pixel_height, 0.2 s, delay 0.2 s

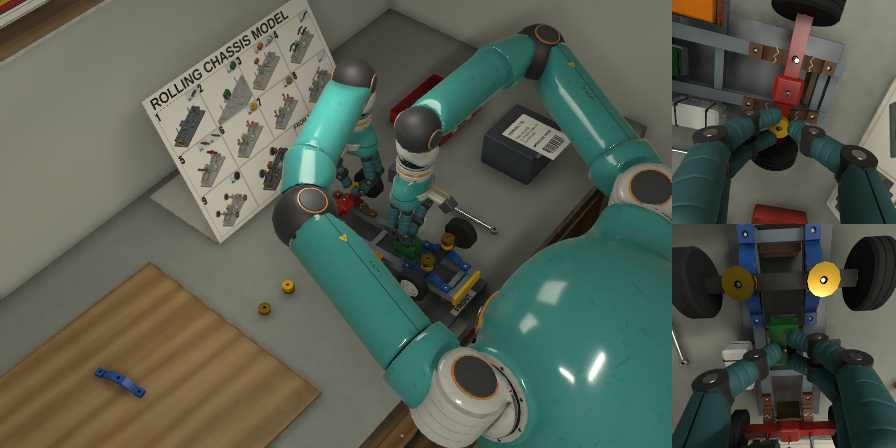R 112 1205 1071, -1 100 0, -62 -1 -79, 4, tips 0 -11 145, 12 10 147, -12 10 147. L 17 1197 1183, -1 100 0, -88 0 48, 6, tips 0 12 145, 12 -10 145, -12 -14 146. Base. Camera 1315, -1 74 67, 100 1 0

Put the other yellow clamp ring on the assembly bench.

R409235098500500499511t500494503i500507503m500503500 L345178142500501500494t500492496i500503499m500508497 B500500500
